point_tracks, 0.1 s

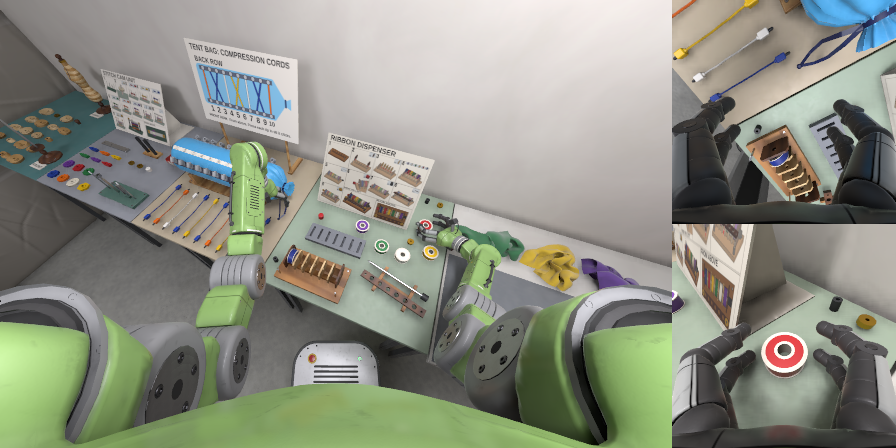R 381 -1 936, -41 -45 79, 89 -39 24, 72, tips 18 -44 147, 18 44 147, -18 44 147, -18 -44 147. L -243 -53 811, -5 48 88, 80 -51 33, 110, tips 18 63 147, 18 -63 147, -18 -62 147, -18 63 147. Base. Head 0 57. Camera 823, 0 -54 -84
0: (449.8, 237.2, 0.840)
1: (417.5, 227.1, 0.924)
2: (434.9, 218.6, 0.947)
3: (0.018, -0.044, 0.147)
4: (0.018, 0.044, 0.147)
5: (-0.018, 0.044, 0.147)
6: (-0.018, -0.044, 0.147)
10: (259.9, 187.9, 0.706)
11: (283.5, 199.8, 0.832)
12: (251.3, 217.3, 0.790)
13: (0.018, 0.063, 0.147)
14: (0.018, -0.063, 0.147)
15: (-0.018, -0.062, 0.147)
16: (-0.018, 0.063, 0.147)
base: (0.000, 0.000, 0.000)
head: (0.002, 0.999)

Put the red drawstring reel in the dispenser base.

0: (449.3, 237.6, 0.843)
1: (417.9, 227.1, 0.928)
2: (433.8, 219.4, 0.948)
3: (0.018, -0.040, 0.147)
4: (0.018, 0.037, 0.147)
5: (-0.018, 0.037, 0.147)
6: (-0.018, -0.037, 0.147)
head: (-0.001, 0.999)
